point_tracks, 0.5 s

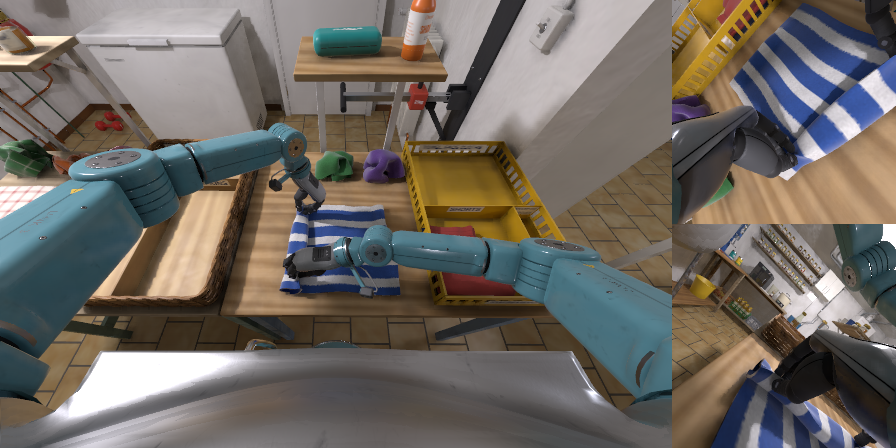R -95 125 558, -44 48 76, -90 -24 -37, 2, tips 14 39 123, 20 55 125, 4 56 125. L -98 -45 665, -44 49 76, -90 -24 -37, 1, tips 16 -39 124, 22 -57 125, 5 -54 124. Base. Head 0 57. Camera 580, 0 -54 -84
0: (315.1, 255.2, 0.468)
1: (301.1, 273.9, 0.562)
2: (292.8, 272.5, 0.554)
3: (0.014, 0.039, 0.123)
4: (0.020, 0.055, 0.125)
5: (0.004, 0.056, 0.125)
10: (317.1, 182.6, 0.574)
11: (298.5, 206.9, 0.661)
12: (305.3, 208.7, 0.669)
13: (0.016, -0.039, 0.124)
14: (0.022, -0.057, 0.125)
15: (0.005, -0.054, 0.124)
base: (0.000, 0.000, 0.000)
head: (0.001, 1.000)

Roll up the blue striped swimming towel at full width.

0: (315.5, 255.1, 0.468)
1: (301.2, 273.8, 0.562)
2: (293.4, 272.5, 0.555)
3: (0.017, 0.052, 0.118)
4: (0.020, 0.045, 0.121)
5: (0.004, 0.051, 0.123)
10: (317.7, 182.6, 0.574)
11: (299.1, 206.8, 0.662)
12: (305.6, 208.6, 0.669)
13: (0.017, -0.055, 0.118)
14: (0.020, -0.044, 0.121)
15: (0.005, -0.051, 0.123)
